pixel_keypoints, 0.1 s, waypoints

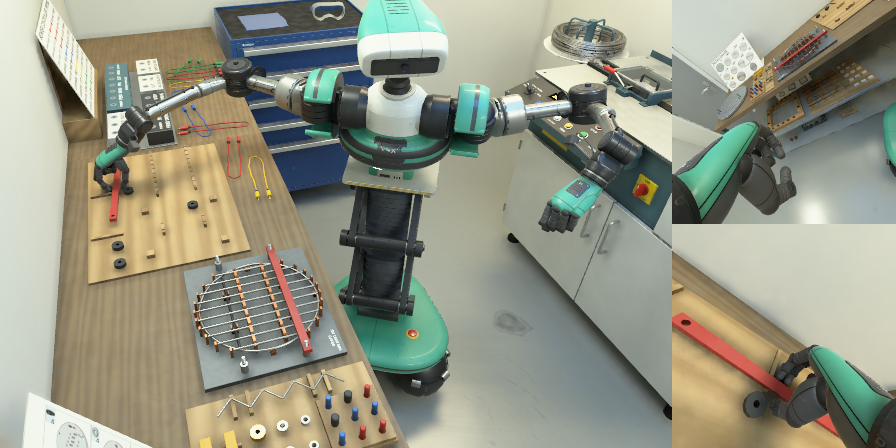R -651 -114 1631, -2 79 62, -96 15 -22, 28, tips 15 26 124, 23 68 125, 6 68 126, -10 40 66, -21 39 59. L 505 13 1276, -2 78 62, 86 -30 41, 5, tips 18 -32 106, 18 -61 108, 6 -44 74, -10 -41 66, -22 -39 59. Base. Camera 965, 1 -78 -63

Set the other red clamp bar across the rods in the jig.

R271392502288443502274445503t500500500i500500500m500500500r501500500l500500500 L730444500720504501711510499t500501500i500501500m500500500r500500500l500500499 B500500500
